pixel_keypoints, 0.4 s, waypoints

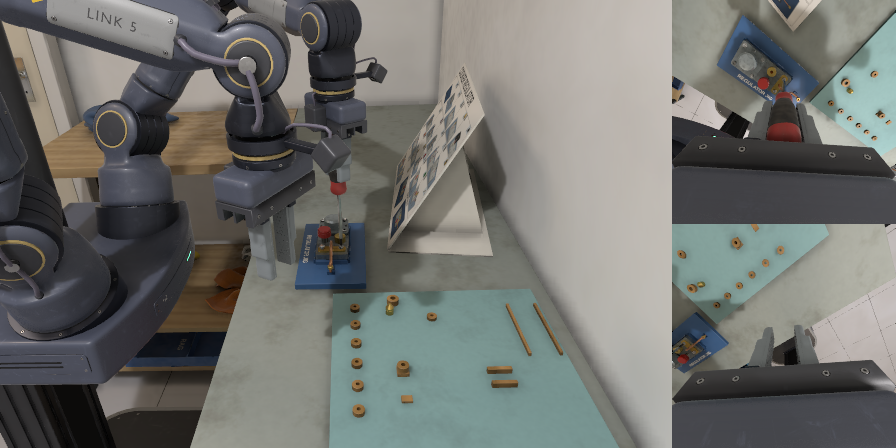R -68 41 574, 4 88 47, -51 43 -75, 26. L 2 -88 832, 4 88 47, 53 38 -76, 29. Base. Camera 1350, -4 -88 -47

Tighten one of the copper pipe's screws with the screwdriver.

R429404500 L498314504506425519495421487
